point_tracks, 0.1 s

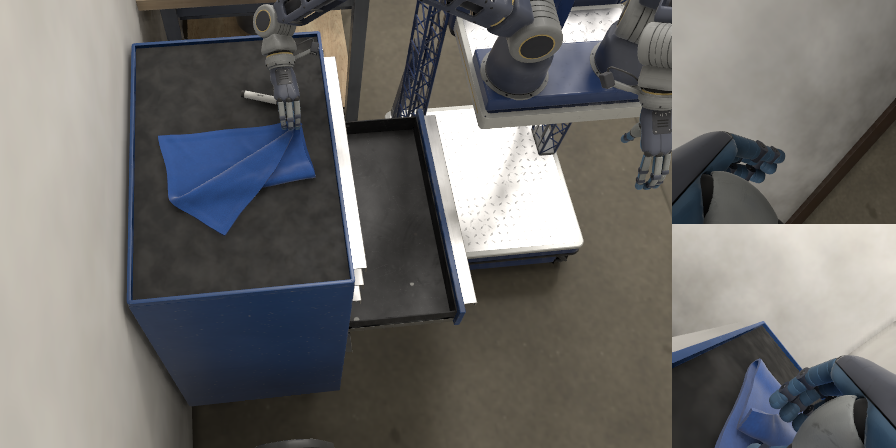R -96 -234 1612, 5 79 61, 17 59 -79, 31, tips 13 17 105, 18 61 105, 3 61 105, -11 60 102. L 543 -114 1305, -3 46 88, -12 -88 46, 81, tips 13 10 103, 18 -89 104, 3 -89 105, -11 -90 102. Camera 1745, 3 -47 -88
0: (287.7, 69.8, 1.539)
1: (291.0, 113.6, 1.632)
2: (293.7, 124.5, 1.592)
3: (0.013, 0.017, 0.105)
4: (0.018, 0.061, 0.105)
5: (0.003, 0.061, 0.105)
6: (-0.011, 0.060, 0.102)
10: (661.8, 121.4, 1.198)
11: (624.7, 137.4, 1.328)
12: (641.7, 183.9, 1.282)
13: (0.013, 0.010, 0.103)
14: (0.018, -0.089, 0.104)
15: (0.003, -0.089, 0.105)
16: (-0.011, -0.090, 0.102)

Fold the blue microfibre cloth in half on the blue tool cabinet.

0: (287.0, 63.7, 1.519)
1: (290.3, 108.5, 1.611)
2: (292.8, 119.2, 1.572)
4: (0.018, 0.061, 0.106)
5: (0.003, 0.060, 0.105)
6: (-0.011, 0.061, 0.102)
10: (661.9, 121.4, 1.198)
11: (624.8, 137.5, 1.328)
12: (641.9, 184.0, 1.281)
